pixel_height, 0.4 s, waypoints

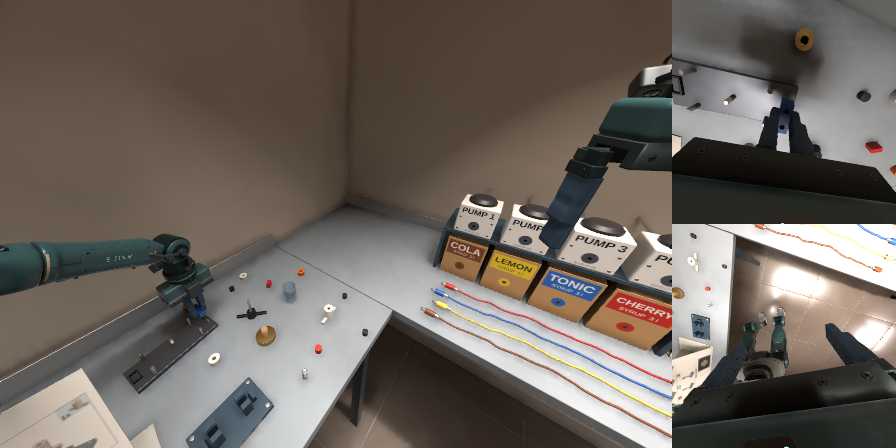R 282 124 183, 0 100 0, 99 0 -14, 110. L -387 520 422, 0 100 0, 51 1 86, 15. Base. Head 8 30. Camera 585, 0 50 86, 100 0 0

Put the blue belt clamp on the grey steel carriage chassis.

R621238461 L198309061500500500493 B500500500
